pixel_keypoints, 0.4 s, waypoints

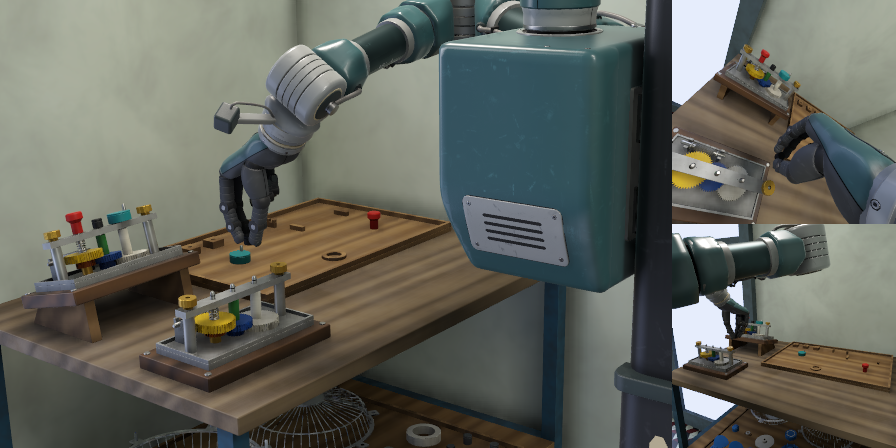R -109 11 1407, 3 96 27, -65 -19 73, 6, tips 15 36 125, 24 57 125, 7 57 125, -10 41 59, -21 41 54. Camera 518, -3 -96 -27

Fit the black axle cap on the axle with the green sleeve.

R398385467409531471397527465t501507498i500497499m500497499r500500500l501499501
